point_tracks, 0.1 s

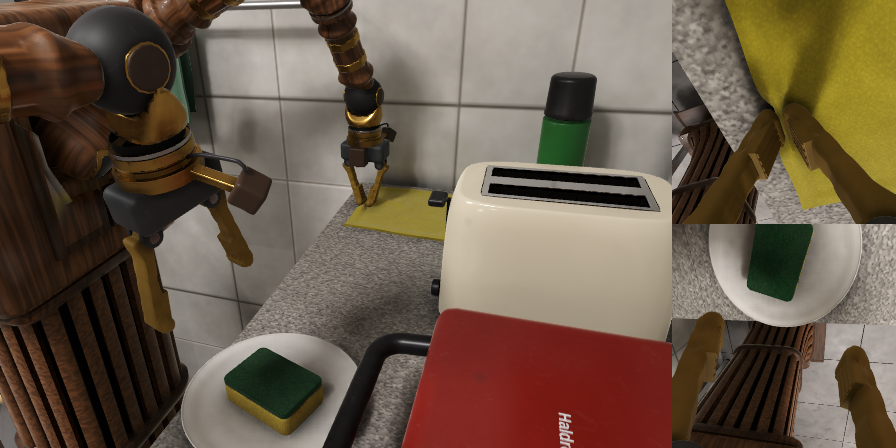R -128 55 469, 10 80 59, -59 52 -62, 85. L 62 -51 1013, 5 89 45, 91 14 -38, 2. Camera 430, -5 -89 -45
0: (160.6, 171.0, 0.399)
1: (239.0, 249.8, 0.501)
2: (154.7, 316.3, 0.437)
10: (363.9, 141.2, 0.958)
11: (370.4, 198.5, 1.009)
12: (360.2, 197.2, 1.017)

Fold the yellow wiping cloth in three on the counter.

0: (161.2, 171.2, 0.399)
1: (239.4, 250.0, 0.501)
2: (155.2, 316.4, 0.437)
10: (365.6, 138.7, 0.954)
11: (371.4, 196.4, 1.005)
12: (362.2, 195.2, 1.012)
